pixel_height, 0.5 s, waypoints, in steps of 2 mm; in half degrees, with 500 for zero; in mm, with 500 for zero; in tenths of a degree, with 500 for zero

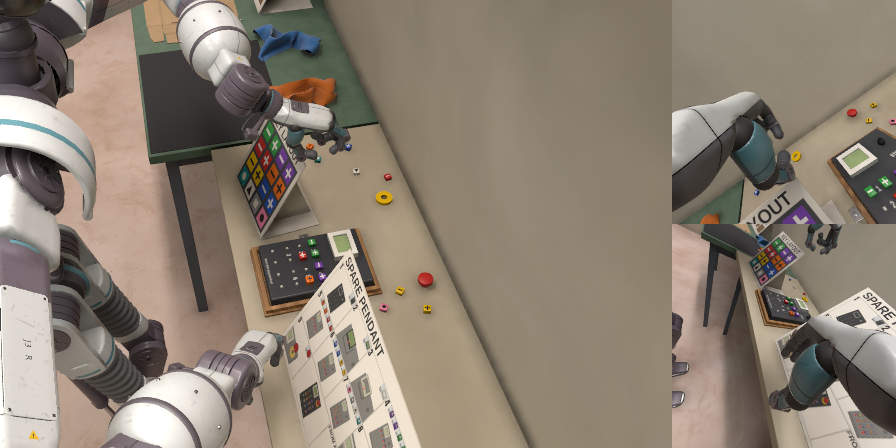R -136 1216 699, 3 100 6, 37 -6 93, 70, tips 21 13 153, 30 103 155, 6 104 155. L -11 1073 1184, 26 96 6, -95 27 -13, 13, tips 24 -35 133, 26 -82 135, 9 -55 92. Base. Camera 2094, 1 74 67, 100 -1 0

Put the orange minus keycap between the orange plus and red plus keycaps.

R256376439500500501500t500500500i500500500m500500500 L332124495503511502501t500500500i500499500m500500500 B500500500
